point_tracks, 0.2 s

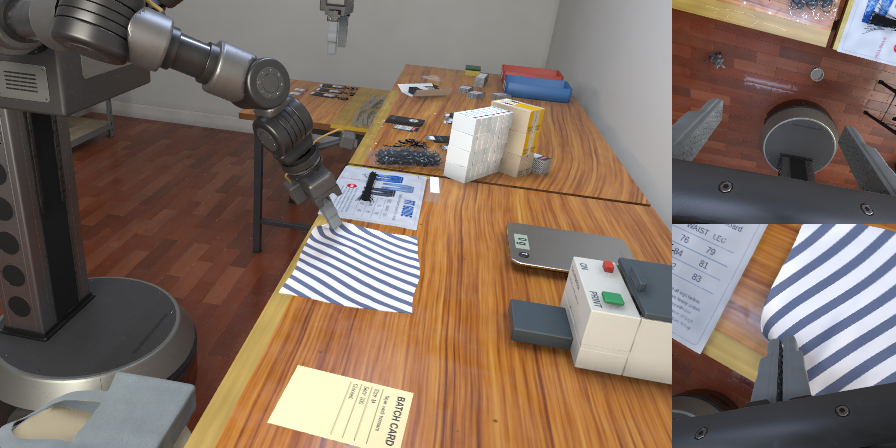R -5 -8 1066, 38 71 59, 45 42 -79, 2. L 3 -427 1421, -7 90 43, -20 41 -89, 110. Camera 1237, 7 -90 -43
0: (304.8, 167.4, 0.994)
1: (329.6, 216.1, 1.074)
2: (335.1, 221.1, 1.057)
10: (340.0, -9.0, 1.370)
11: (330.4, 48.5, 1.363)
12: (341.4, 40.9, 1.479)

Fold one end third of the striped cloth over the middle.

0: (309.1, 172.3, 0.970)
1: (337.1, 224.0, 1.043)
2: (340.8, 229.0, 1.026)
10: (340.0, -9.0, 1.369)
11: (330.5, 48.5, 1.363)
12: (341.4, 40.9, 1.479)
